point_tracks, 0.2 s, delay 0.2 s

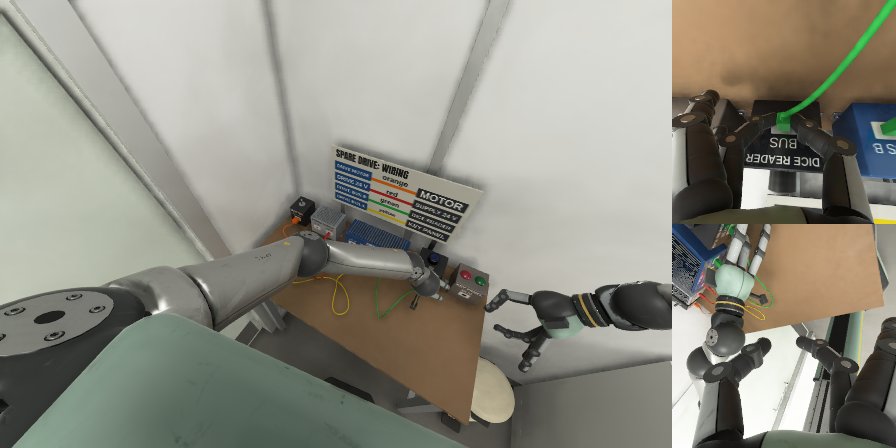R 387 227 539, -56 40 72, 37 90 -21, 28, tips 0 -24 145, 23 102 129, 0 22 147, -23 102 129. L 324 212 829, 34 22 91, -80 -44 40, 9, tips 0 14 144, 23 -78 145, 0 -12 146, -23 -78 145. Base. Camera 815, 0 -65 -76
0: (560.2, 311.4, 0.452)
1: (490.6, 307.3, 0.544)
2: (501.2, 327.3, 0.534)
3: (0.000, -0.024, 0.145)
4: (0.023, 0.102, 0.129)
5: (0.000, 0.022, 0.147)
6: (-0.023, 0.102, 0.129)
10: (423.1, 280.7, 0.719)
11: (418.7, 278.1, 0.835)
12: (426.2, 282.3, 0.823)
13: (0.000, 0.014, 0.144)
14: (0.023, -0.078, 0.145)
15: (0.000, -0.012, 0.146)
16: (-0.023, -0.078, 0.145)
base: (0.000, 0.000, 0.000)

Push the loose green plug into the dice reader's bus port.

0: (560.0, 310.9, 0.454)
1: (490.6, 306.9, 0.545)
2: (501.1, 326.8, 0.535)
3: (0.000, -0.025, 0.144)
4: (0.023, 0.101, 0.130)
5: (0.000, 0.021, 0.147)
6: (-0.023, 0.102, 0.130)
10: (423.0, 279.8, 0.720)
11: (419.9, 277.7, 0.834)
12: (425.1, 280.6, 0.826)
13: (0.000, -0.011, 0.130)
15: (0.000, 0.026, 0.121)
